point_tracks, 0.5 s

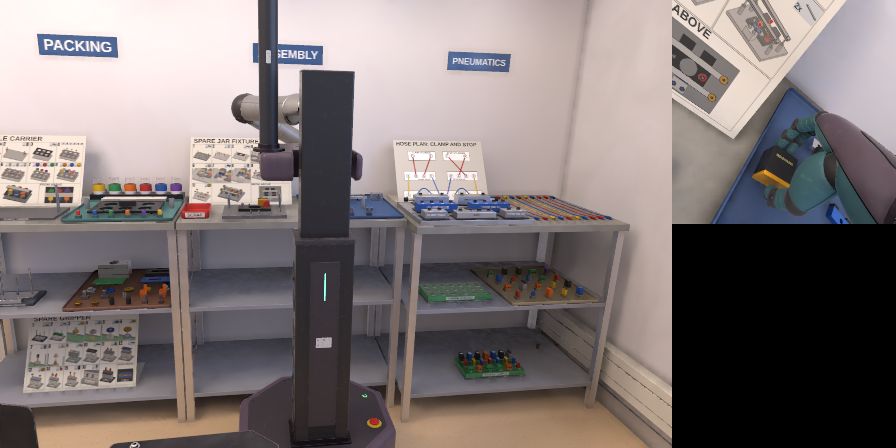R -119 -112 2140, -3 97 25, -19 -25 95, 47, tips 15 16 124, 24 78 126, 7 78 125, -10 41 66, -21 39 60. Base. Camera 472, 3 -97 -25
0: (307.3, 168.2, 2.110)
1: (307.9, 198.2, 2.108)
2: (305.8, 194.9, 2.172)
3: (0.015, 0.016, 0.124)
4: (0.024, 0.078, 0.126)
5: (0.007, 0.078, 0.125)
6: (-0.010, 0.041, 0.066)
7: (-0.021, 0.039, 0.060)
base: (0.000, 0.000, 0.000)

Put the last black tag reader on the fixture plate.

0: (307.3, 168.3, 2.110)
1: (307.7, 197.9, 2.115)
2: (306.0, 195.3, 2.165)
3: (0.015, 0.020, 0.124)
4: (0.024, 0.070, 0.126)
5: (0.007, 0.070, 0.125)
6: (-0.010, 0.041, 0.065)
